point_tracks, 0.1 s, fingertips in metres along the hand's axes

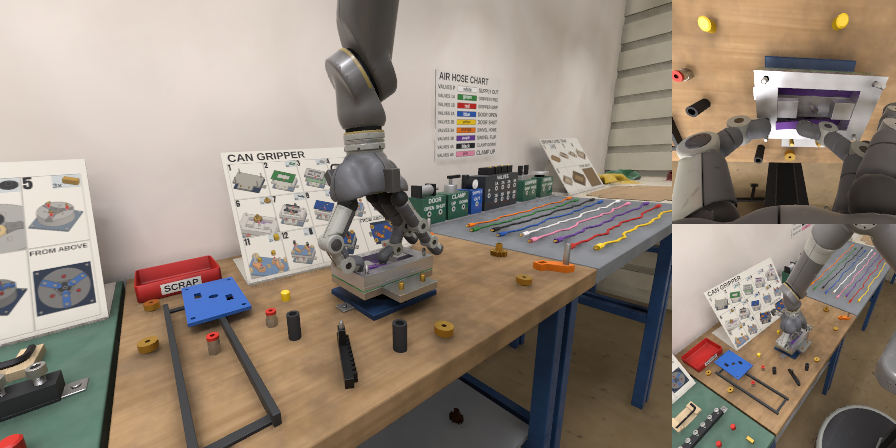R 56 65 482, 8 97 23, 84 -19 51, 31, tips 0 -28 157, 30 125 157, 0 26 160, -30 119 162. Base. Camera 241, -6 -97 -22
0: (365.8, 188.8, 0.455)
1: (357.3, 268.0, 0.469)
2: (382.1, 259.9, 0.495)
3 thumb: (0.000, -0.028, 0.157)
4 index: (0.030, 0.125, 0.157)
5 middle: (0.000, 0.026, 0.160)
6 ring: (-0.030, 0.119, 0.162)
base: (0.000, 0.000, 0.000)

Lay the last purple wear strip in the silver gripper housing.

0: (365.8, 188.9, 0.455)
1: (357.3, 268.1, 0.469)
2: (382.0, 259.9, 0.495)
3 thumb: (0.000, -0.028, 0.159)
6 ring: (-0.030, 0.124, 0.157)
